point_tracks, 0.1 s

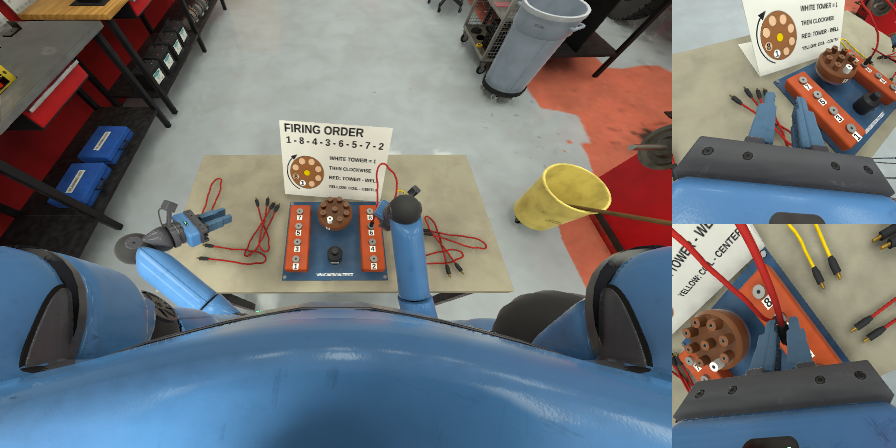R 164 -19 759, 0 6 100, 86 51 -3, 14. L -348 -25 696, 61 -38 69, 73 61 -31, 23. Base. Head 0 63. Camera 832, 0 -45 -89
0: (392.4, 213.6, 0.639)
1: (379.1, 214.8, 0.760)
2: (387.8, 219.9, 0.759)
10: (181.1, 230.5, 0.613)
11: (227.2, 219.1, 0.689)
12: (219.2, 210.8, 0.703)
base: (0.000, 0.000, 0.000)
head: (0.000, 1.099)

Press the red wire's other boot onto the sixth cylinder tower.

0: (383.6, 223.8, 0.629)
1: (374.7, 218.9, 0.749)
2: (380.1, 221.5, 0.749)
10: (180.8, 230.8, 0.612)
11: (227.0, 219.3, 0.688)
12: (219.0, 211.0, 0.701)
